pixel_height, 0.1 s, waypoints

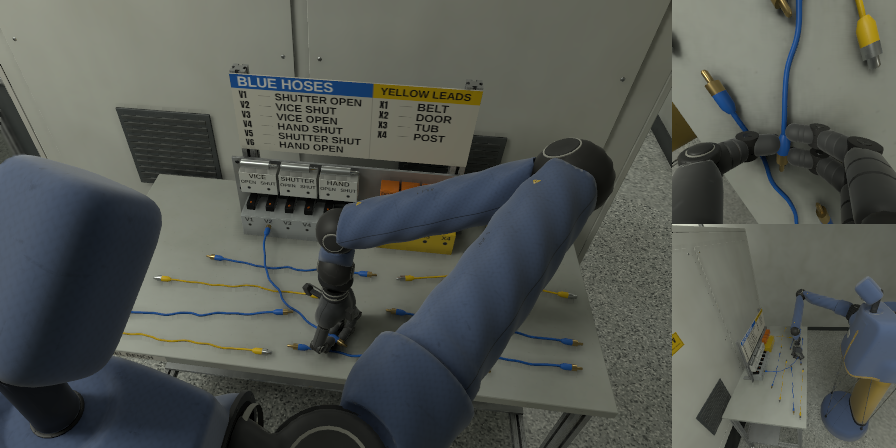R -3 1071 680, -1 100 -2, 61 2 80, 6, tips 0 -16 158, 15 11 159, -15 15 159. Base. Camera 1073, 0 71 71, 100 0 0

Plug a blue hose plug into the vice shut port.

R333333019500500500494t500518489i500486493m500485492 B500500500
